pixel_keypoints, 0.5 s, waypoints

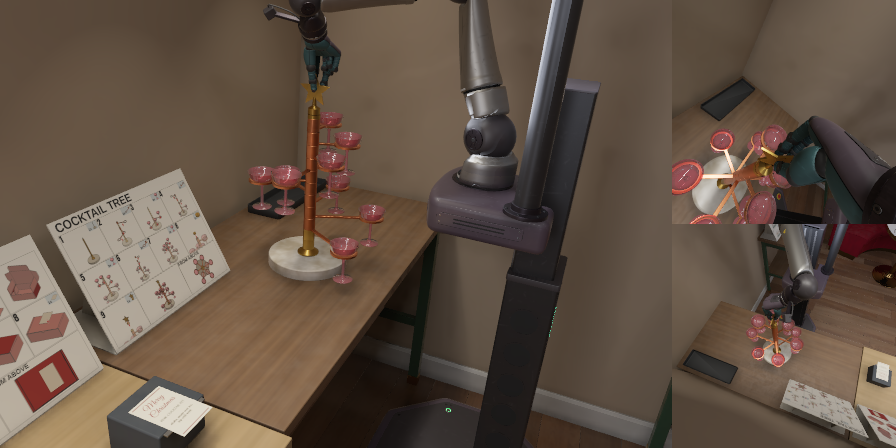R -51 -344 1459, -6 91 40, 36 -36 86, 1, tips 14 37 125, 22 52 126, 2 53 125, -10 43 56, -22 42 51. Base. Camera 775, 6 -91 -41

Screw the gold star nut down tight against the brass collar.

R481218499472296479486289519t501461500i500538500m500541501r500499504l500498504 B500500500
